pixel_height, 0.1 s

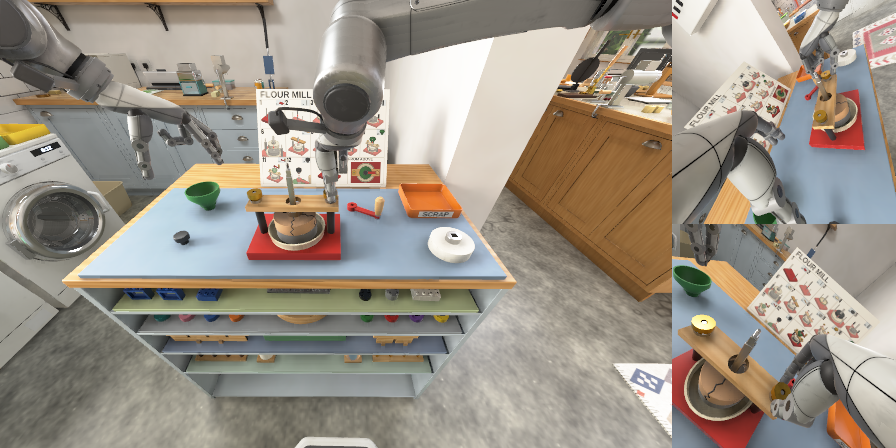R -13 237 396, 1 100 -1, -14 1 99, 12, tips 15 31 134, 16 70 135, 7 48 67, -11 47 60. L -298 191 414, 0 100 1, -77 1 -63, 104, tips 9 10 133, 25 -112 135, 7 -113 135, -11 -43 71. Camera 383, 0 63 77, 100 0 0

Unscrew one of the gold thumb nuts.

R329189147500456501488t500511497i501491498m500500500r500499500 L183165192500500500499t500500500m500500500r499500500
